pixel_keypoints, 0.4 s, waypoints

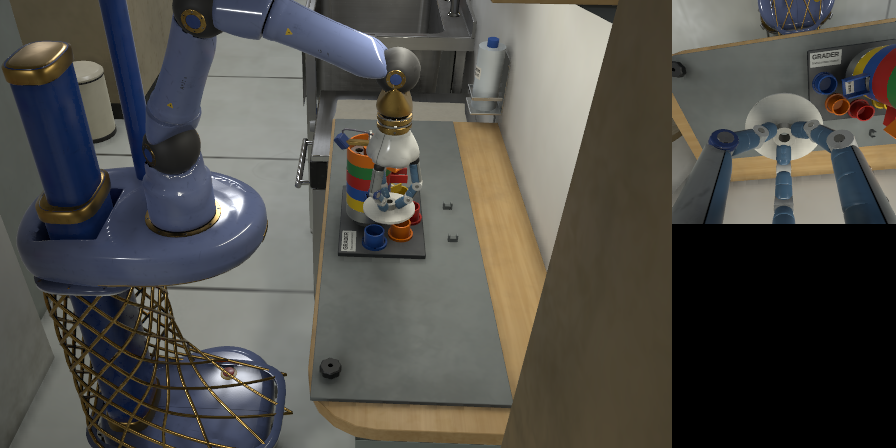R 99 -44 1191, 0 81 59, 64 -46 62, 19, tips 0 -18 146, 16 9 146, -15 8 146. Base. Camera 1742, 0 -80 -60

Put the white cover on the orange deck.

R542273557536363558544356550t500513494i483490490m516492491
